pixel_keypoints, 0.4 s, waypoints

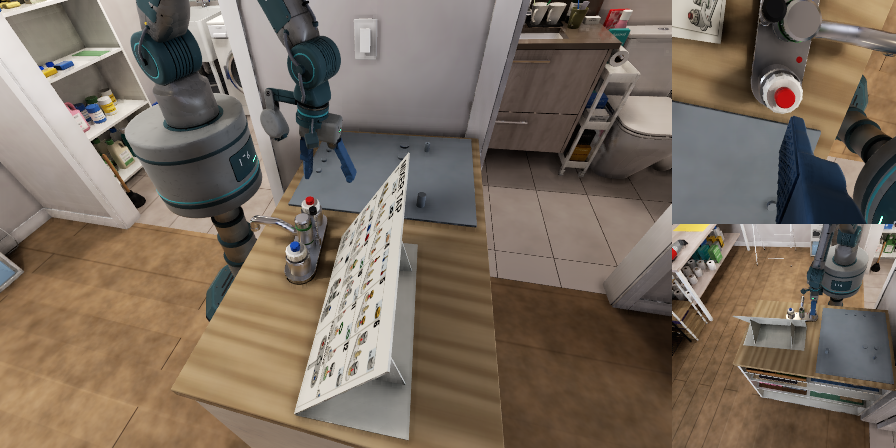R -59 -124 764, -8 68 73, -96 -24 12, 88. Base. Camera 615, -8 -71 -70

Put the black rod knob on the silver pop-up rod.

R480337594498411577461389598 B500500500
